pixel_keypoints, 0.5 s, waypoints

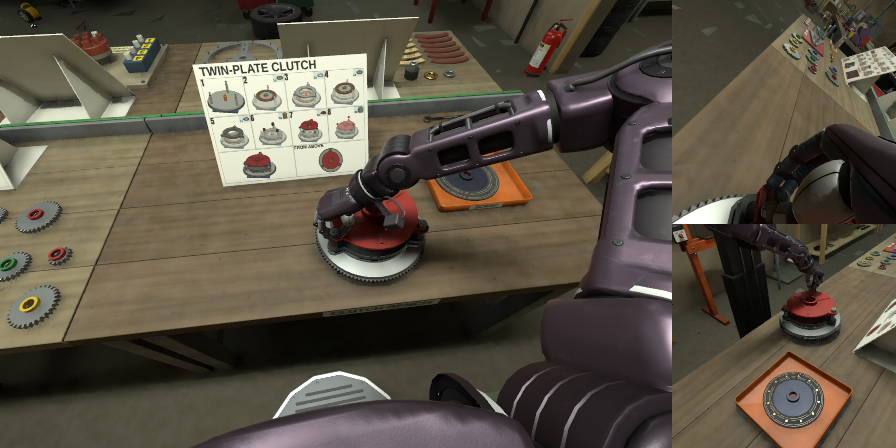R -1 18 541, 0 57 82, -100 -3 3, 10, tips 13 29 105, 20 49 105, 5 53 106, -8 34 54, -18 33 48. Base. Head -10 55. Camera 1427, 0 -57 -82

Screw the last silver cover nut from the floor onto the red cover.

R497452504502517495493508510t500501500i499500500m500497499r500500500l500500500 B500500500
